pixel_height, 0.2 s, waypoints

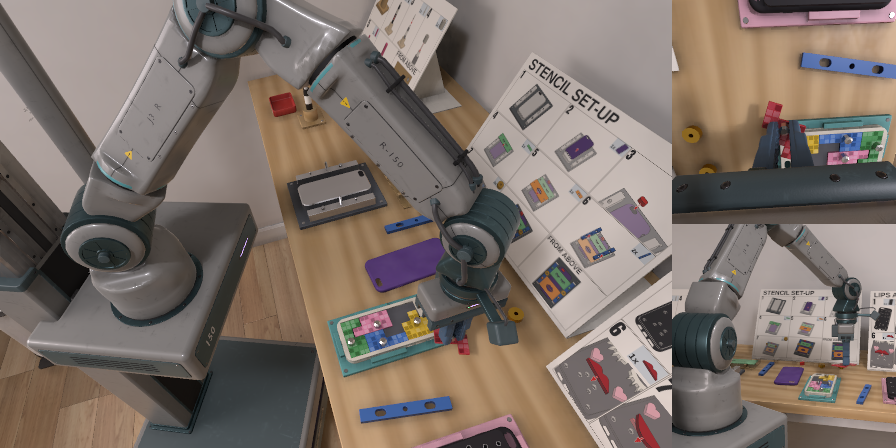R 109 572 296, -5 100 -4, -95 -6 -31, 11. Camera 644, -8 73 68, 99 11 0

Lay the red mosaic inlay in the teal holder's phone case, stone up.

R437326072500537502489
